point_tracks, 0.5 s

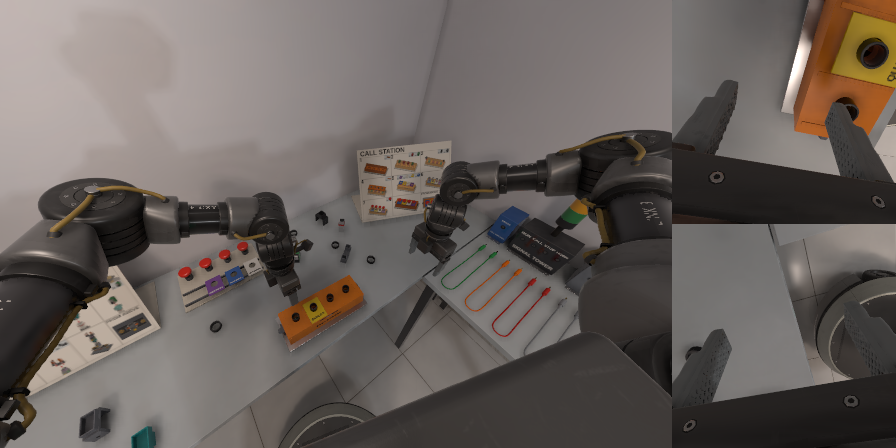R 275 114 714, 0 71 71, 53 60 -60, 89. L -136 189 656, 0 70 71, 52 61 -60, 70. Base. Camera 1459, 0 -70 -71
0: (434.9, 233.6, 0.629)
1: (410.4, 247.9, 0.747)
2: (437.1, 272.4, 0.681)
10: (280.5, 265.2, 0.571)
11: (293.9, 301.8, 0.630)
12: (281.5, 277.2, 0.683)
base: (0.000, 0.000, 0.000)

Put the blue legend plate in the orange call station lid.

0: (435.0, 233.7, 0.629)
1: (410.5, 247.9, 0.747)
2: (437.1, 272.4, 0.681)
10: (242.3, 248.9, 0.614)
11: (258.1, 284.6, 0.672)
12: (249.3, 262.7, 0.727)
